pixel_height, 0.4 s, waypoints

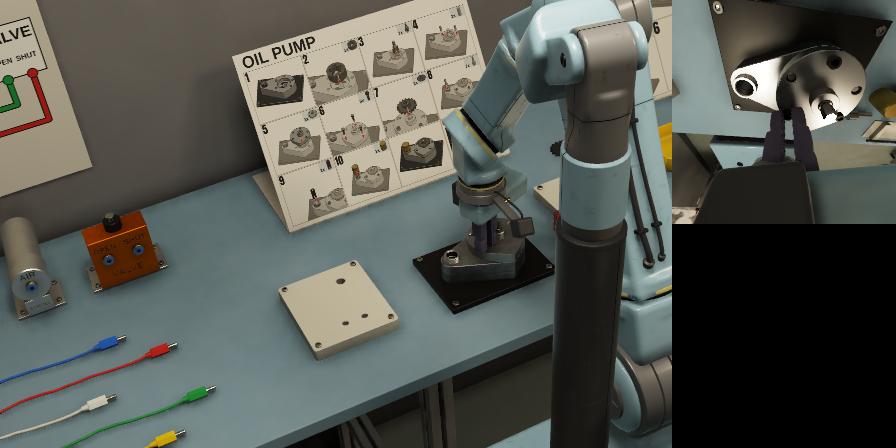R 107 898 1073, 0 100 0, 74 0 67, 8. Camera 972, -7 61 79, 99 12 0

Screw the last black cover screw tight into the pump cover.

R481239074500601500492
